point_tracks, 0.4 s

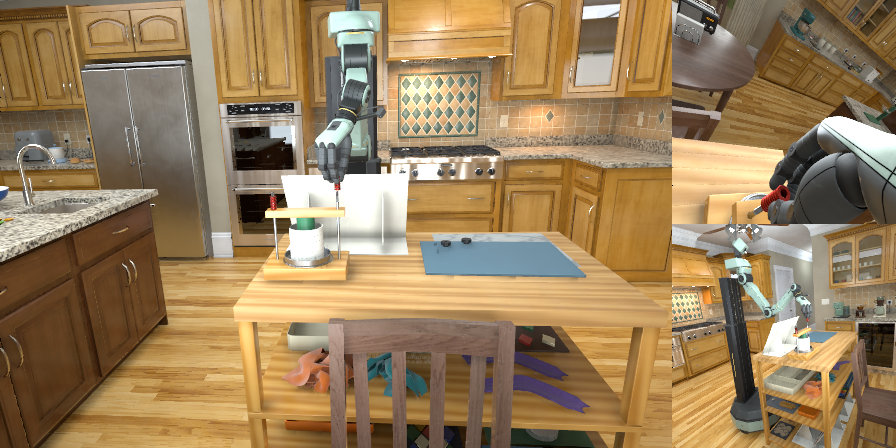R 3 -135 1252, 3 96 27, -65 23 -73, 8, tips 19 43 148, 31 72 150, 8 68 149, -14 51 67. Base. Camera 496, -3 -96 -27
0: (334.7, 133.1, 1.219)
1: (339.2, 175.0, 1.262)
2: (333.0, 176.5, 1.241)
3: (0.019, 0.043, 0.148)
4: (0.031, 0.072, 0.150)
5: (0.008, 0.068, 0.149)
6: (-0.014, 0.051, 0.067)
base: (0.000, 0.000, 0.000)

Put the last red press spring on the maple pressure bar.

0: (334.6, 134.9, 1.221)
1: (338.3, 176.9, 1.261)
2: (333.8, 177.9, 1.246)
3: (0.021, 0.051, 0.146)
4: (0.029, 0.063, 0.147)
6: (-0.014, 0.052, 0.067)
